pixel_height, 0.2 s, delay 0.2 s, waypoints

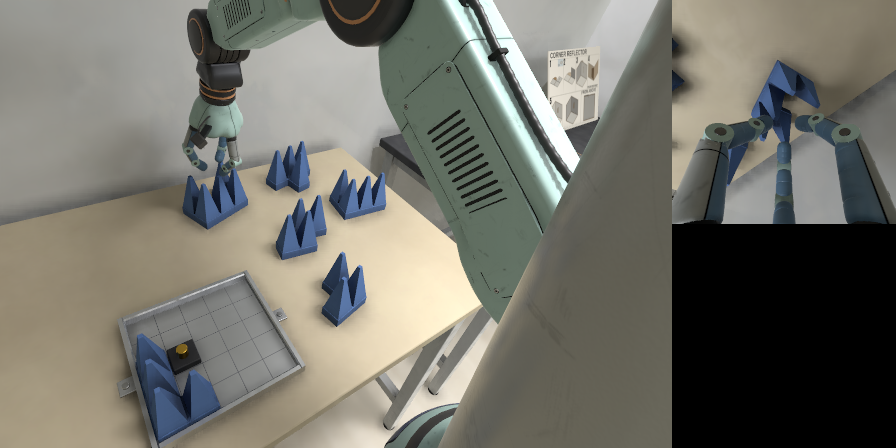R -195 411 622, -14 98 10, -81 -17 56, 31, tips 0 -23 147, 20 12 146, -20 12 146. Base. Camera 538, 8 65 75, 99 -13 0

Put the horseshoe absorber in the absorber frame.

R216165126500500500499t500501499i500500500m500499500 B501500500
